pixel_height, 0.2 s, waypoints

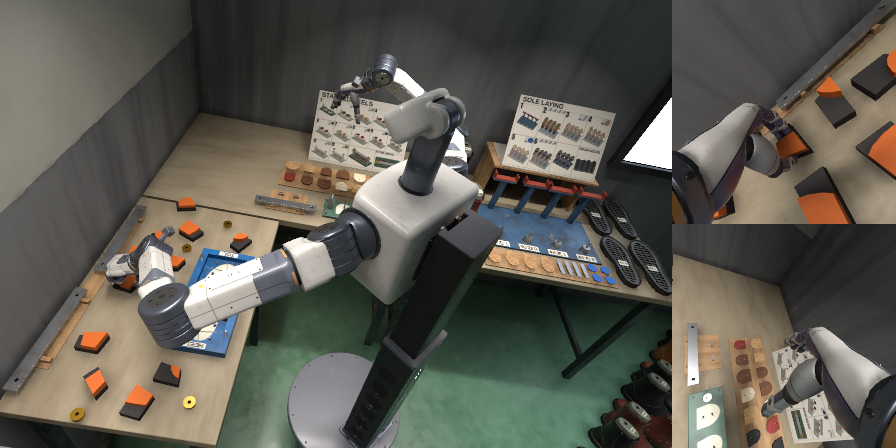R 148 689 1304, 0 100 0, -71 0 71, 96, tips 15 -12 123, 21 106 124, 4 106 125, -13 107 122, -28 104 102. L -443 1034 761, -6 100 2, 97 6 -24, 32, tips 15 -23 125, 24 -71 125, 6 -70 125, -10 -40 66, -21 -39 60. Camera 1066, 11 68 73, 99 -16 0

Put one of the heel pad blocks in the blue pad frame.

R345112377 L128279032500500500484t500495500i500502499m500501499r500500499l499500500
